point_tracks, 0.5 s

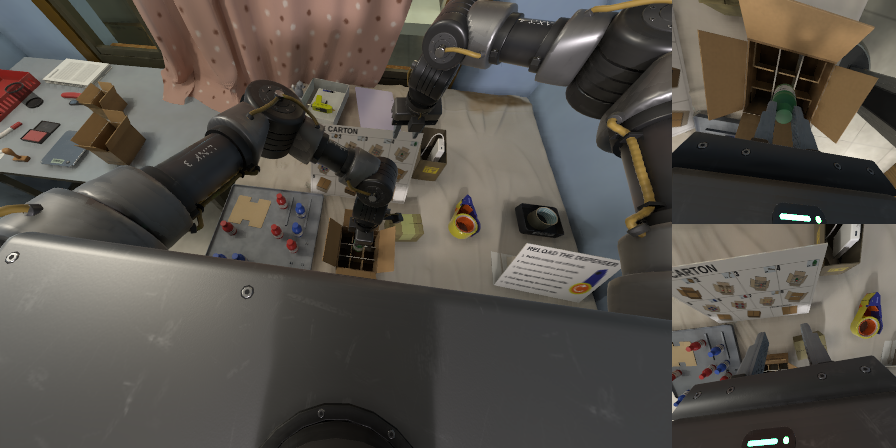R 202 -264 653, 4 17 98, 100 1 -4, 46. L 82 45 720, 0 41 91, -14 90 -41, 22. Base. Camera 874, 0 -42 -91
0: (417.8, 104.0, 0.535)
1: (392.9, 132.6, 0.654)
2: (415.8, 132.5, 0.652)
10: (365.0, 221.4, 0.611)
11: (359.9, 243.2, 0.711)
12: (361.1, 231.2, 0.728)
base: (0.000, 0.000, 0.000)

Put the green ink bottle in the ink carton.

0: (417.6, 104.0, 0.535)
1: (392.7, 132.5, 0.654)
2: (415.7, 132.5, 0.652)
10: (361.7, 232.9, 0.686)
11: (357.9, 248.2, 0.791)
12: (358.4, 242.9, 0.799)
